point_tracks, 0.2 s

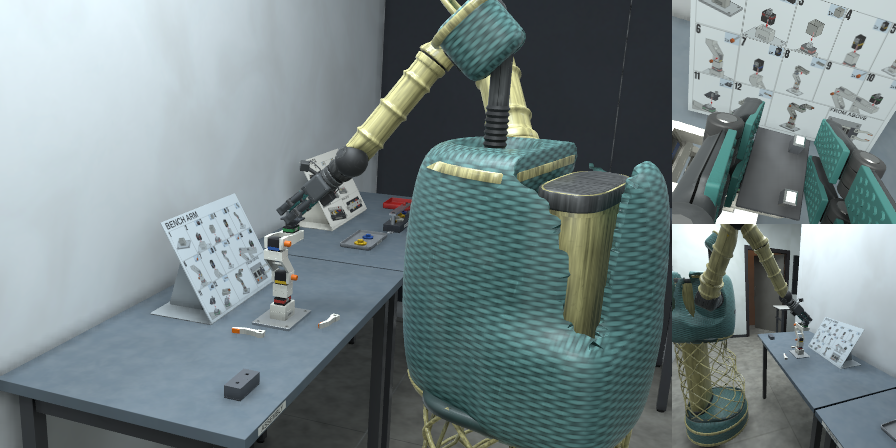R -123 -34 2021, -71 57 42, 37 -21 91, 41. Base. Camera 764, 3 -97 -25
0: (320.7, 184.7, 1.971)
1: (285.0, 212.8, 1.993)
2: (294.5, 208.5, 2.048)
base: (0.000, 0.000, 0.000)

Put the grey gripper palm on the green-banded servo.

0: (320.8, 184.7, 1.971)
1: (283.9, 213.4, 1.987)
2: (295.7, 208.0, 2.056)
